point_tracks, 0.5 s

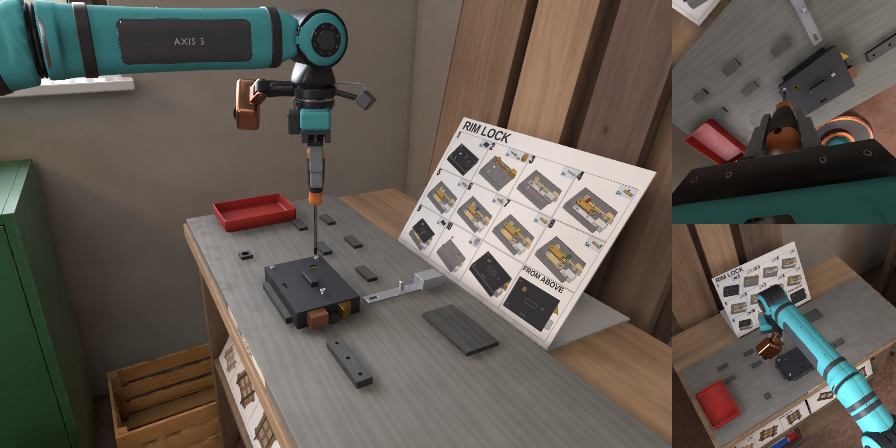R -34 -82 838, 0 91 41, 5 41 -91, 33. Camera 478, 0 -91 -41
0: (314.2, 105.3, 0.789)
1: (315.2, 170.8, 0.862)
2: (315.5, 180.5, 0.814)

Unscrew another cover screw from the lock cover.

0: (313.7, 105.2, 0.784)
1: (325.2, 173.5, 0.845)
2: (304.0, 178.0, 0.823)
